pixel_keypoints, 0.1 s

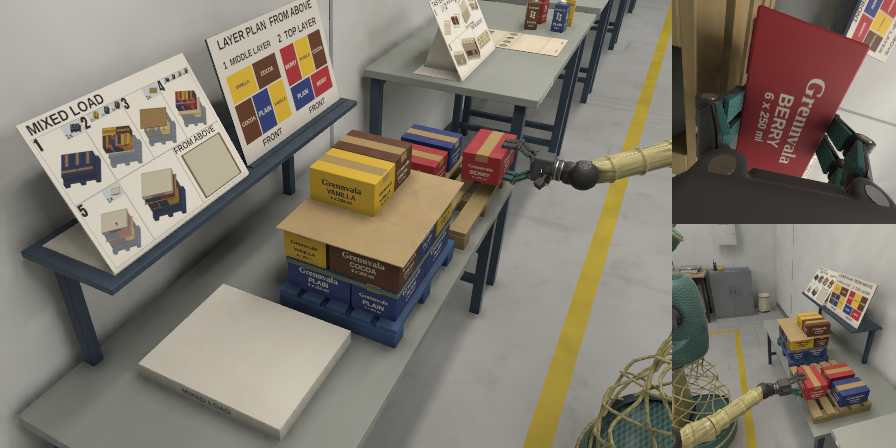R 513 -198 1838, -88 -25 41, -2 -83 -56, 92. Base. Camera 1040, 0 -83 -56

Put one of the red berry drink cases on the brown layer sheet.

R704407472661413468665373474 B500500500
